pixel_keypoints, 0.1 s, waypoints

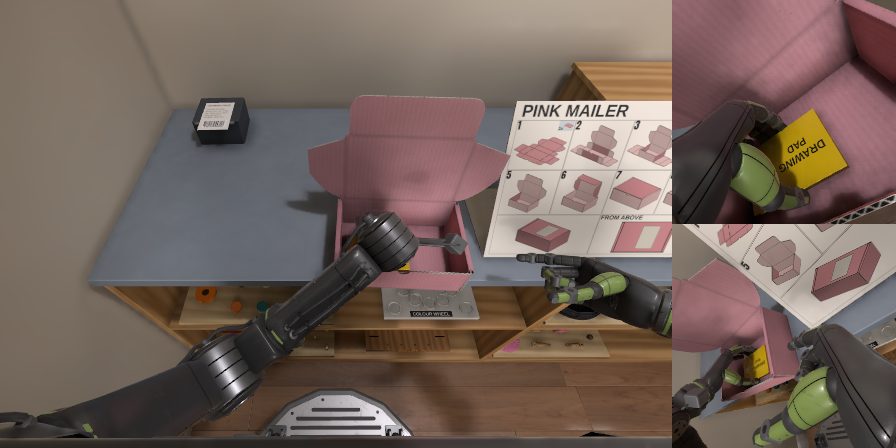R 313 79 488, -99 -2 17, 16 -36 92, 72, tips 15 -12 123, 15 106 123, 6 44 75, -10 41 66, -21 39 59. L 91 55 645, 0 59 81, -5 81 -59, 74, tips 15 -3 125, 21 -92 126, 4 -92 126, -12 -92 121, -28 -89 109. Base. Head 0 54. Camera 571, 0 -59 -81

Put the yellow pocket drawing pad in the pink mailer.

R787579501714600495687553504t500500500i500500501m500500501r500500500l501500499 L551477481544566479542501489t500506500i500494500m500494500r500495500l500494498 B500500500 E499500
